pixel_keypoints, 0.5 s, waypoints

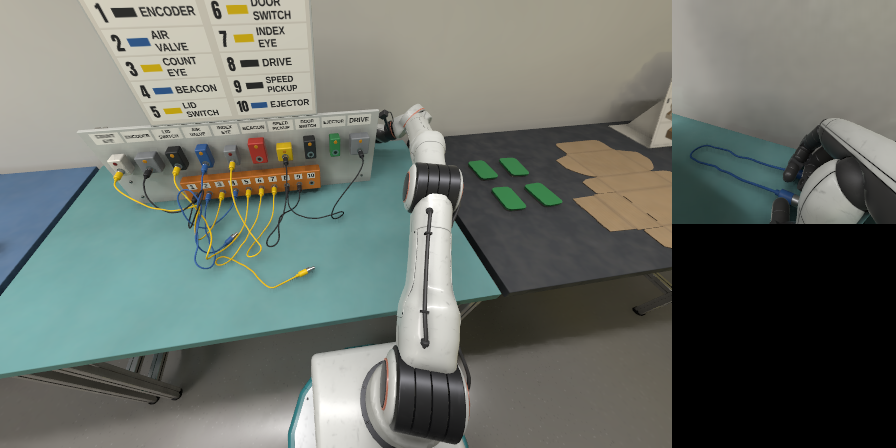R 25 -263 959, -64 67 37, -41 -71 57, 12, tips 24 43 154, 25 90 156, 9 62 105, -14 57 94, -30 56 84. Base. Head -8 49. Camera 1410, 0 -66 -75

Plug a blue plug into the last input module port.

R526362502506401505505397498t500500500i500500500m500500500l499500500 B500500500 E501500
